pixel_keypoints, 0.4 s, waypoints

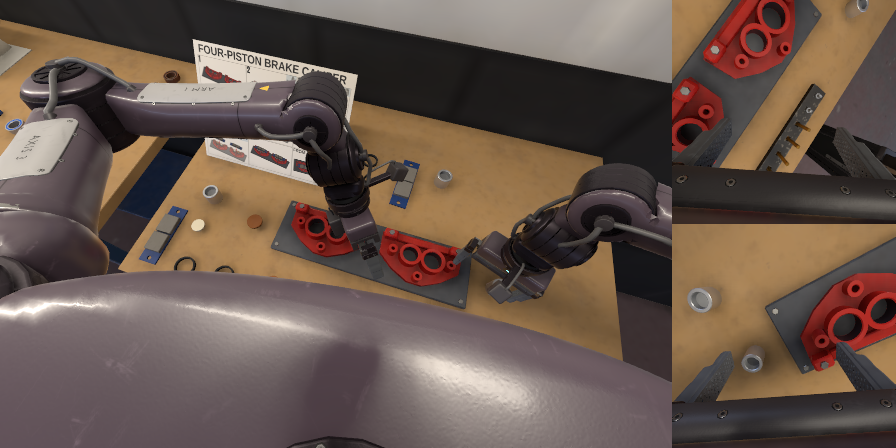R 304 109 571, 0 43 90, -76 -58 28, 110. L 60 46 539, 30 65 70, 21 67 -71, 110. Base. Camera 690, 0 -43 -90

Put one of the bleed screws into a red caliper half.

R681550500 L520509509527605554523517515
